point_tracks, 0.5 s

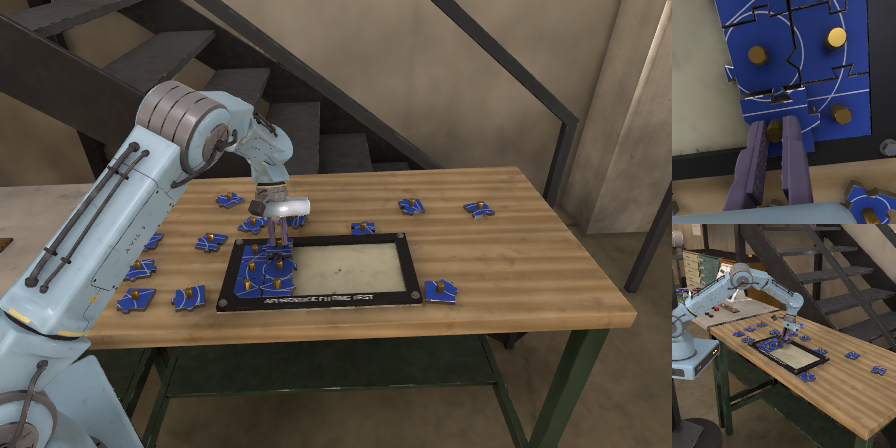R -130 33 941, 5 98 20, -100 6 -2, 13. Base. Camera 594, -3 -83 -56
0: (270.1, 183.0, 0.916)
1: (282.3, 238.1, 0.941)
2: (266.9, 239.0, 0.941)
base: (0.000, 0.000, 0.000)

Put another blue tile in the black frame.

0: (271.9, 183.8, 0.916)
1: (281.0, 239.1, 0.941)
2: (271.7, 239.7, 0.940)
